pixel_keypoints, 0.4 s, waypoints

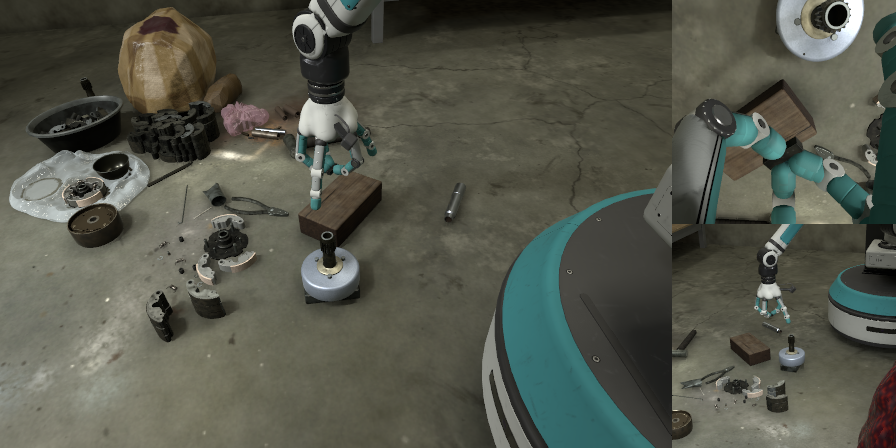R -7 -98 812, 5 74 67, -83 -34 44, 8, tips 0 -12 132, 94 -30 143, 7 9 132, -7 10 132, -94 -30 143. Camera 686, -5 -74 -67

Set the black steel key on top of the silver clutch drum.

R484382432493473441484468437t500502498i500500500m498498498r501497498l500500499
